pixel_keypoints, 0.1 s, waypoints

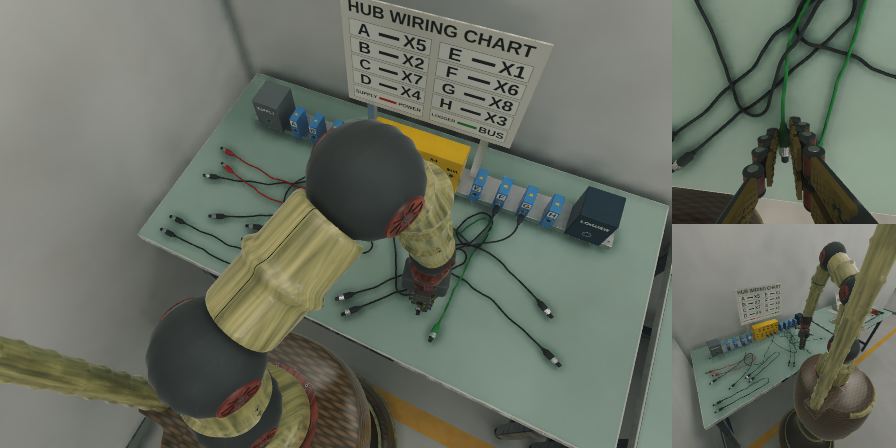R 196 174 1032, 9 45 89, 96 19 -20, 14. Base. Camera 1923, -9 -45 -89

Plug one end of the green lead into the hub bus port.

R596520498587559491594547504 B500500500
